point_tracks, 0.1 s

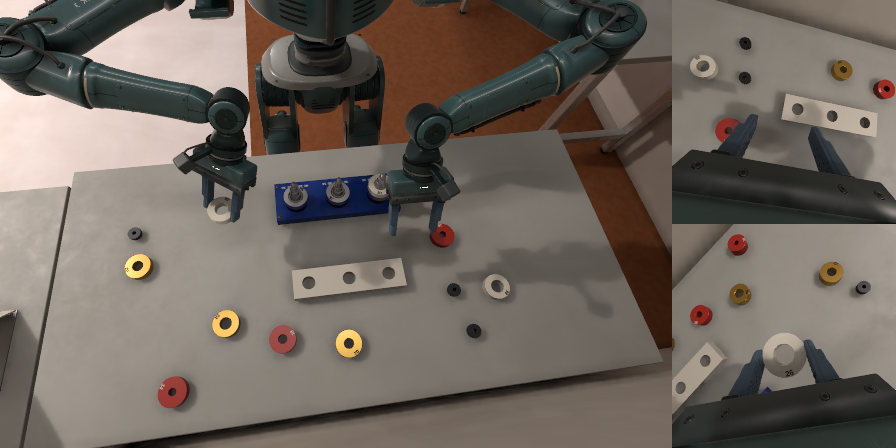R -230 -32 710, -26 74 61, -88 -45 17, 54. L 154 6 703, 2 80 60, -99 8 -8, 71. Base. Camera 787, 3 -39 -92
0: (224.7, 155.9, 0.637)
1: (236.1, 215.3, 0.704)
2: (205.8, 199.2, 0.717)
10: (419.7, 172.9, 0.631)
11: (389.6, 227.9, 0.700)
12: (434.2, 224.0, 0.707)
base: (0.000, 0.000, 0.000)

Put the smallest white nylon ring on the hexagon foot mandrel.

0: (246.4, 151.5, 0.625)
1: (258.5, 210.8, 0.694)
2: (229.5, 200.3, 0.702)
10: (444.0, 185.8, 0.631)
11: (413.1, 240.3, 0.699)
12: (456.9, 234.4, 0.708)
